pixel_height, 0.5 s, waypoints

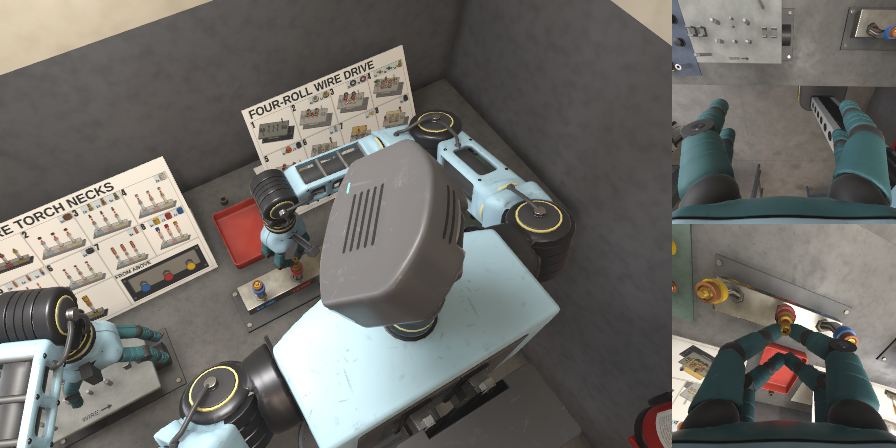R -120 920 465, 0 100 1, -65 1 -76, 2, tips 19 -8 131, 19 11 130, -19 5 130, -19 -5 130. L -346 746 187, 0 100 0, 87 0 49, 112, tips 19 66 131, 19 -66 131, -19 -66 131, -19 66 131. Base. Camera 1079, -2 86 50, 100 2 0

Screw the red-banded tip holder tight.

R287252159499500500515t500490500i500510500m500510500r500490501 L115367333500500500500 B500500500
